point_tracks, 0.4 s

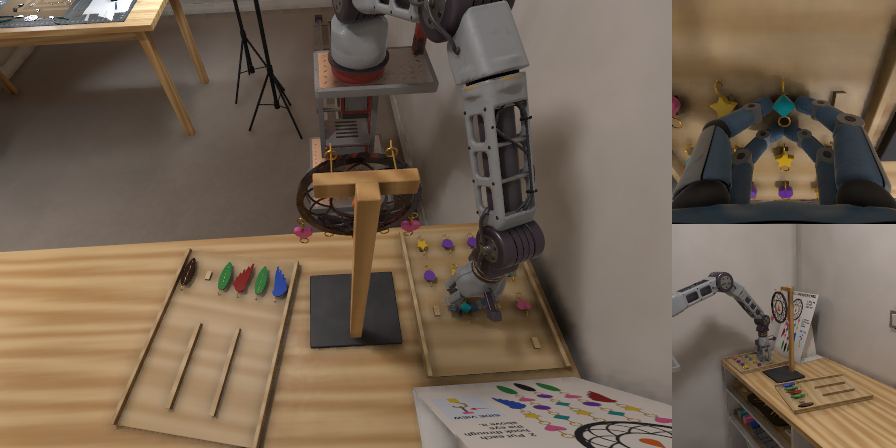R 288 171 752, 2 56 83, -100 6 -2, 23, tips 19 -19 146, 18 20 147, -18 6 147, -18 -7 147. Base. Camera 1551, -2 -56 -83
0: (480.6, 275.6, 0.653)
1: (472.1, 297.9, 0.752)
2: (453.0, 299.1, 0.752)
3: (0.019, -0.019, 0.146)
4: (0.018, 0.020, 0.147)
5: (-0.018, 0.006, 0.147)
6: (-0.018, -0.007, 0.147)
base: (0.000, 0.000, 0.000)

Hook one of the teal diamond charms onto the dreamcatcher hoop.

0: (484.7, 271.0, 0.637)
1: (471.6, 294.5, 0.737)
2: (459.8, 295.3, 0.737)
3: (0.019, -0.011, 0.144)
4: (0.018, 0.007, 0.142)
5: (-0.018, -0.006, 0.141)
6: (-0.018, 0.003, 0.141)
